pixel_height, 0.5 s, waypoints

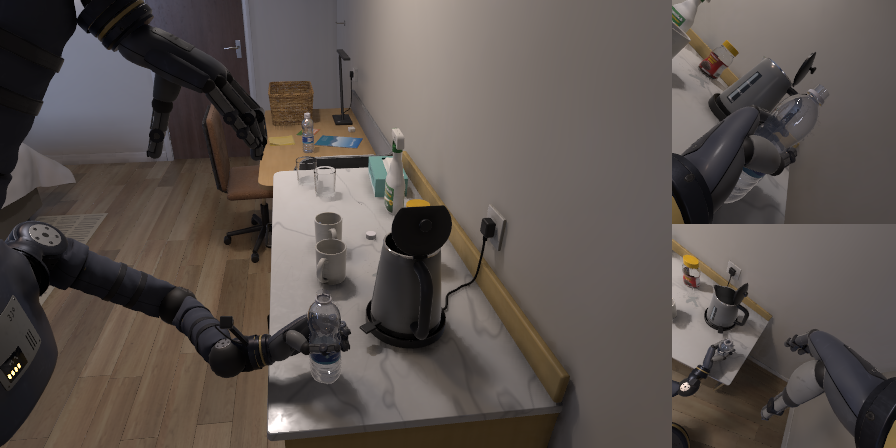R -153 175 508, 0 100 0, 99 0 11, 96, tips 15 -12 123, 21 106 124, 4 106 125, -13 107 122, -28 104 102. L 3 596 625, 84 -8 -53, -50 25 -83, 14, tips 21 -36 123, 20 -73 124, 0 -56 128, -13 -58 120, -28 -66 109. Camera 697, 0 48 88, 100 0 0

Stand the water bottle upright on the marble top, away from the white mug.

R205145522 L337343101500500499505t500503500i500497500m499497500r500497500l500496500
